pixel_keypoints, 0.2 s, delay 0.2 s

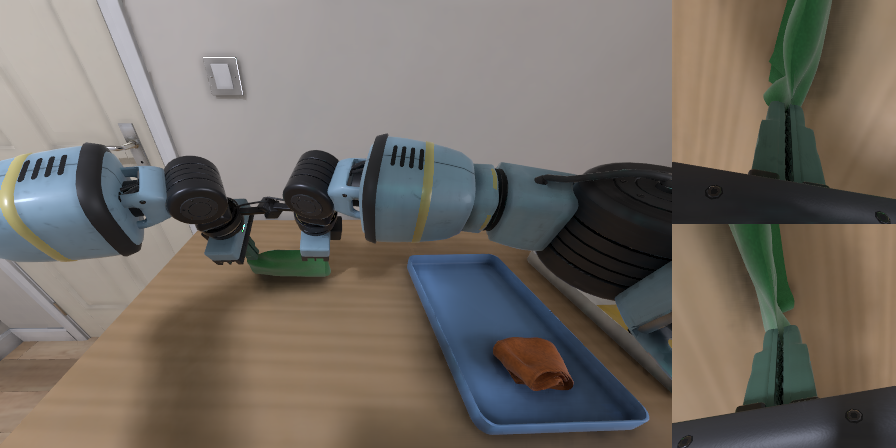R -41 56 482, -6 52 85, -1 -85 52, 2. L -181 63 484, 5 52 85, 1 85 -52, 2. Base. Head 0 32. Camera 1177, 0 -85 -53

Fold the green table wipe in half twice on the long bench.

R478536469479577480479567473 L387540464414580477415569470 B500500500
